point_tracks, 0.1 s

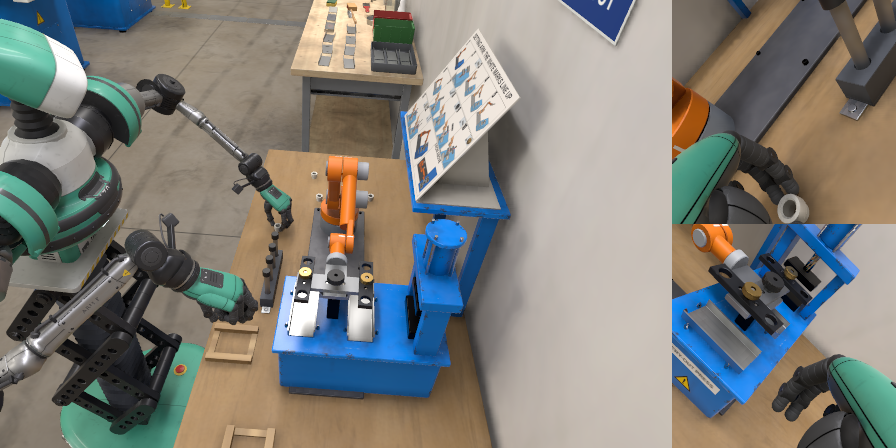R -205 173 851, -5 76 65, 99 -6 14, 37, tips 15 21 124, 24 73 125, 7 73 126, -10 40 66, -21 39 60. L -195 2 1502, -7 76 64, -90 -32 29, 21, tips 15 -29 125, 24 -65 125, 6 -65 125, -10 -40 66, -22 -39 59. Base. Camera 1005, 6 -76 -64
0: (219.6, 270.3, 0.773)
1: (211.5, 315.3, 0.847)
2: (242.4, 312.8, 0.855)
3: (0.015, 0.021, 0.124)
4: (0.024, 0.073, 0.125)
5: (0.007, 0.073, 0.126)
6: (-0.010, 0.040, 0.066)
7: (-0.021, 0.039, 0.060)
10: (275.9, 194.9, 1.425)
11: (271.4, 221.7, 1.508)
12: (281.9, 225.7, 1.496)
13: (0.015, -0.029, 0.125)
14: (0.024, -0.065, 0.125)
15: (0.006, -0.065, 0.125)
16: (-0.010, -0.040, 0.066)
17: (-0.022, -0.039, 0.059)
base: (0.000, 0.000, 0.000)

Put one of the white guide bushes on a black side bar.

0: (219.7, 270.2, 0.773)
1: (211.6, 315.2, 0.847)
2: (242.4, 312.7, 0.855)
3: (0.015, 0.020, 0.124)
5: (0.007, 0.074, 0.125)
7: (-0.021, 0.039, 0.059)
10: (275.9, 195.0, 1.425)
11: (273.7, 222.7, 1.506)
12: (279.5, 224.9, 1.499)
13: (0.017, -0.049, 0.118)
14: (0.022, -0.056, 0.123)
15: (0.006, -0.057, 0.122)
16: (-0.010, -0.040, 0.063)
17: (-0.020, -0.039, 0.057)
